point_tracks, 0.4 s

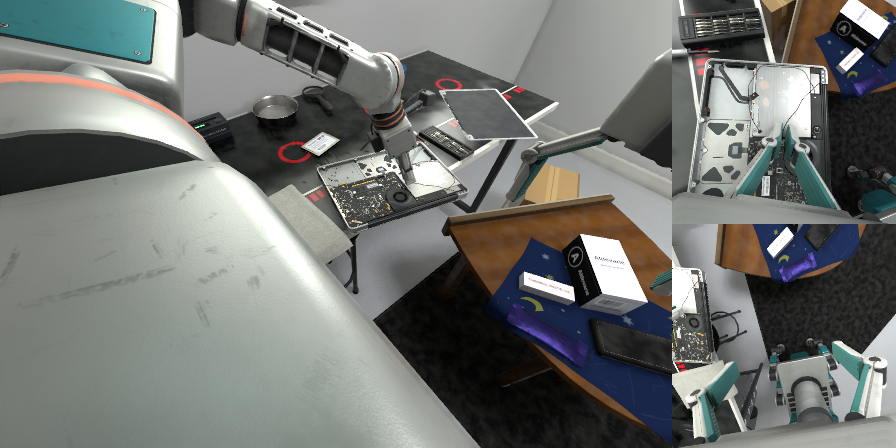R 272 13 318, 0 63 78, 61 62 -50, 144. L 177 -118 692, 41 50 76, 21 76 -61, 8. Camera 510, 0 -63 -78
0: (677.0, 144.9, 0.225)
1: (510.2, 193.6, 0.359)
2: (663.1, 288.2, 0.277)
10: (395.2, 139.1, 0.601)
11: (409.3, 178.6, 0.684)
12: (405.2, 171.2, 0.701)

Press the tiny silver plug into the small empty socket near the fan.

0: (676.7, 145.0, 0.225)
1: (510.1, 193.7, 0.360)
2: (663.0, 288.3, 0.277)
10: (394.2, 140.7, 0.607)
11: (408.6, 180.6, 0.688)
12: (404.9, 172.8, 0.706)
